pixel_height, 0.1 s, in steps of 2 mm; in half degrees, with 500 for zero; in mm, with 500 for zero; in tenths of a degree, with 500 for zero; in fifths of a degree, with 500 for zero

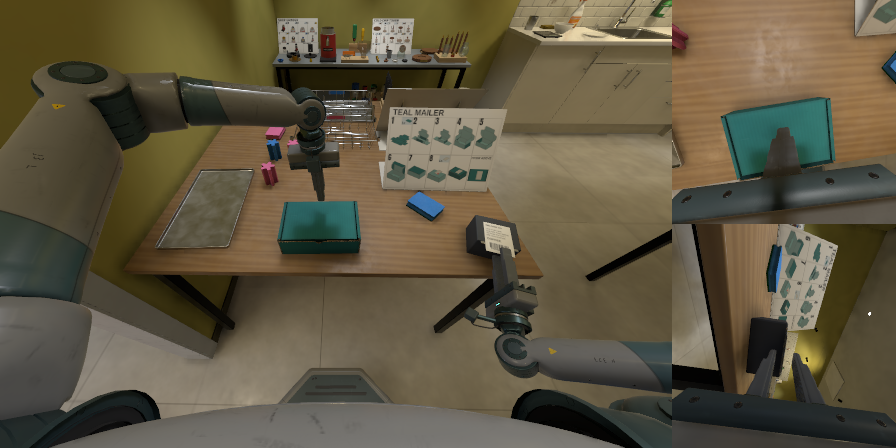R 468 547 335, 32 0 95, 0 -100 0, 30. L -47 474 508, 7 100 1, 100 -7 0, 0. Base. Head 0 50. Camera 1402, 0 77 64, 100 0 0

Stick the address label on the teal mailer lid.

R500252428500500500500 L320195464 B500500500
